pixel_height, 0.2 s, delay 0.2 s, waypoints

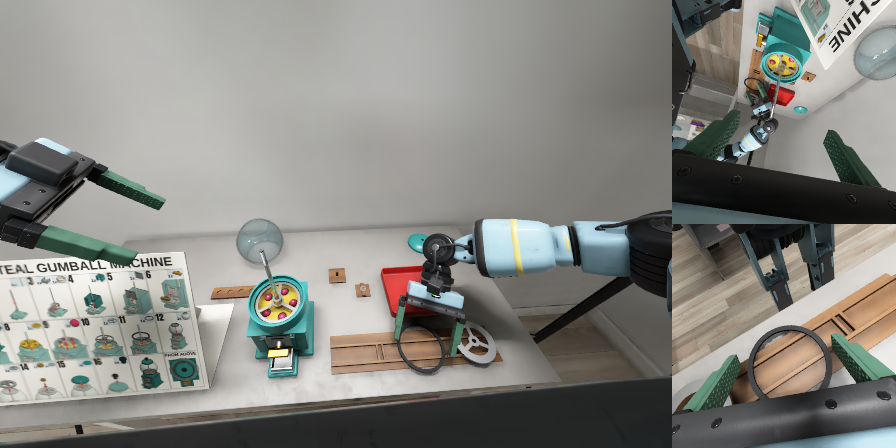R 198 531 197, -23 68 -70, -95 0 31, 108. L -264 203 222, 65 74 16, -25 0 97, 100. Base. Camera 574, 0 67 74, 100 0 0

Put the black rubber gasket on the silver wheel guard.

R423341040501500500500 L138224372500500500499 B500500500
